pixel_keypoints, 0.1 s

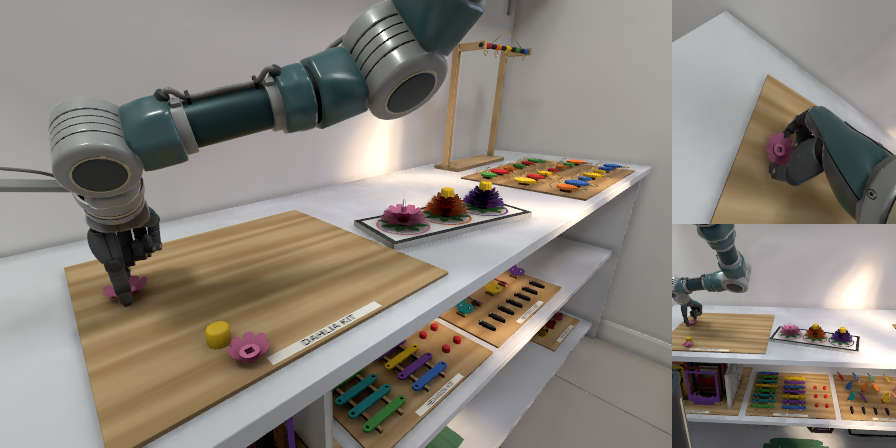R -288 82 474, 1 94 34, -49 -29 82, 29, tips 15 16 124, 15 77 126, 6 44 69, -10 41 62, -22 40 56. Base. Camera 261, -2 -94 -35

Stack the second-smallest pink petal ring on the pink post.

R269459498290594512290578486t500503500i500497500m500500501r500500500l500500500 B500500500
